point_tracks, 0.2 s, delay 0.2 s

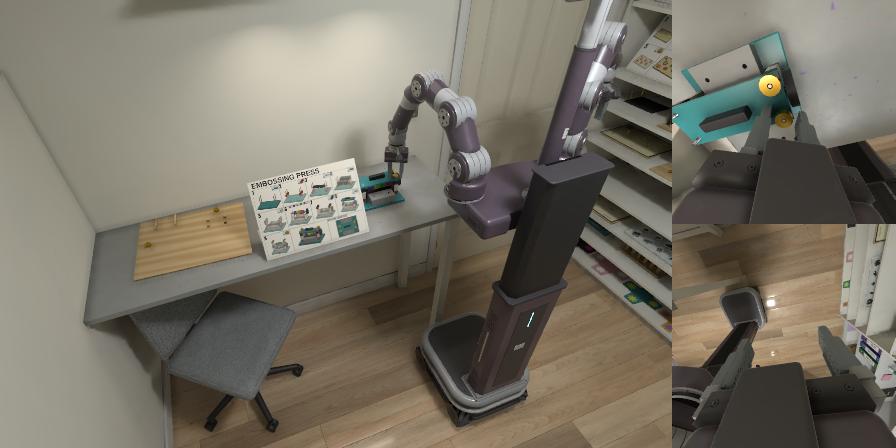R 982 -410 1587, 6 76 65, 94 -26 22, 94. L 254 -212 1742, 5 76 65, 98 7 -16, 36. Base. Camera 1094, -5 -76 -65
0: (598.0, 87.8, 1.509)
1: (575.1, 120.7, 1.574)
2: (598.5, 114.8, 1.600)
10: (395.7, 148.7, 1.664)
11: (401.1, 173.8, 1.737)
12: (387.8, 173.1, 1.746)
base: (0.000, 0.000, 0.000)

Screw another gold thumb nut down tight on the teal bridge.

0: (598.0, 87.8, 1.510)
1: (575.1, 120.7, 1.575)
2: (598.5, 114.8, 1.600)
10: (395.6, 148.9, 1.664)
11: (400.4, 172.1, 1.747)
12: (388.3, 175.0, 1.736)
